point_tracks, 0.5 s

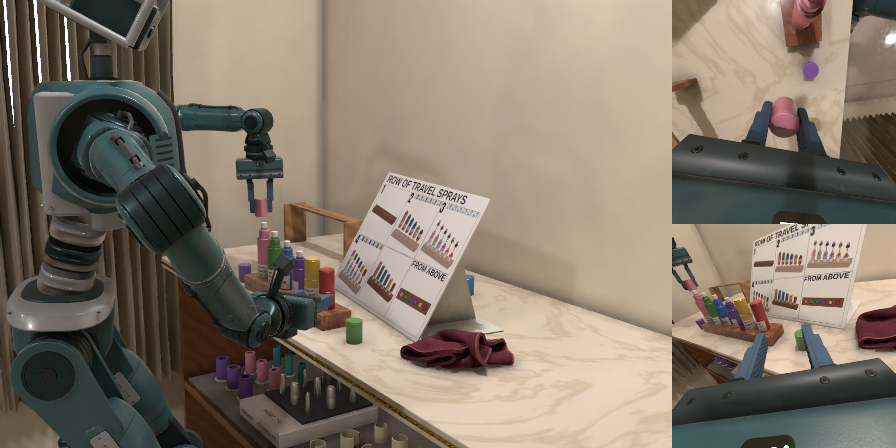R -40 130 1317, 46 -9 88, 89 8 -45, 45. L -182 -40 1846, 2 98 20, -99 5 -15, 31. Base. Camera 497, 0 -98 -20
0: (275.7, 311.2, 1.211)
1: (295.8, 295.4, 1.332)
2: (328.7, 300.2, 1.302)
10: (258.0, 157.3, 1.822)
11: (249.6, 206.9, 1.842)
12: (270.6, 205.9, 1.850)
base: (0.000, 0.000, 0.000)

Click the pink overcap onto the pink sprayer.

10: (261.6, 153.1, 1.710)
11: (259.2, 205.7, 1.731)
12: (268.0, 205.3, 1.734)
